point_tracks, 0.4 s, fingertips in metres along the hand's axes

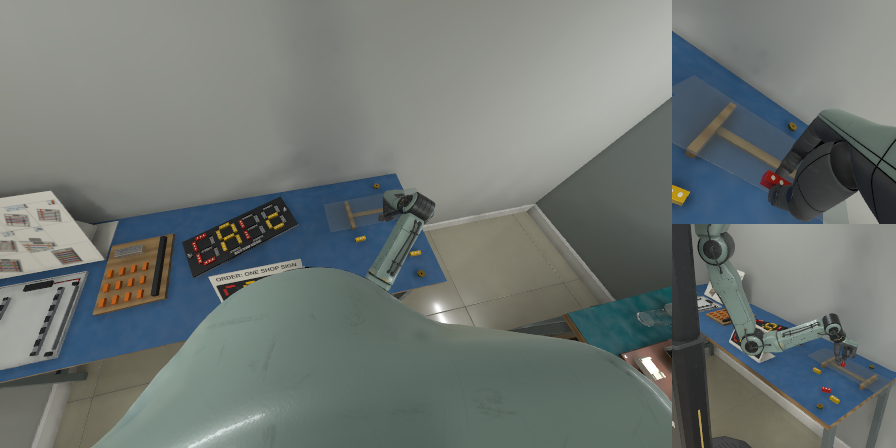R 205 -37 901, 1 50 87, -11 -86 49, 2, tips 19 40 149, 21 69 151, 8 53 80, -13 50 72. Base. Camera 862, 0 -51 -86
0: (392.4, 195.7, 0.797)
1: (386.6, 216.0, 0.895)
2: (385.4, 211.5, 0.906)
3 thumb: (0.019, 0.040, 0.149)
4 index: (0.021, 0.069, 0.151)
5 middle: (0.008, 0.053, 0.080)
6 ring: (-0.013, 0.050, 0.072)
base: (0.000, 0.000, 0.000)

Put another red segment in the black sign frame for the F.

0: (367.6, 194.2, 0.800)
1: (364.3, 214.4, 0.899)
2: (363.1, 210.3, 0.909)
3 thumb: (0.020, 0.048, 0.147)
4 index: (0.023, 0.062, 0.149)
6 ring: (-0.013, 0.050, 0.071)
